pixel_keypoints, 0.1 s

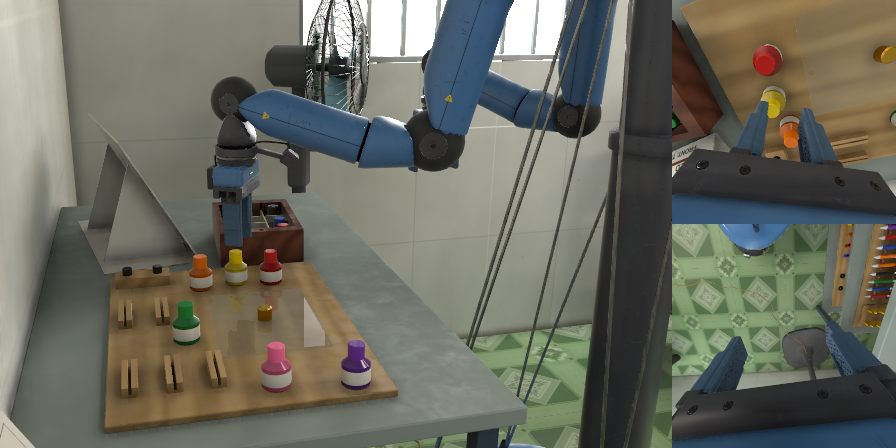R 222 -136 1745, -1 96 29, -92 10 -37, 94. L -163 17 1286, -1 95 30, -20 29 -94, 37. Base. Camera 496, 1 -96 -29

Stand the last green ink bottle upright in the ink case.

R599331500 L387422461382540461397523462 B500500500
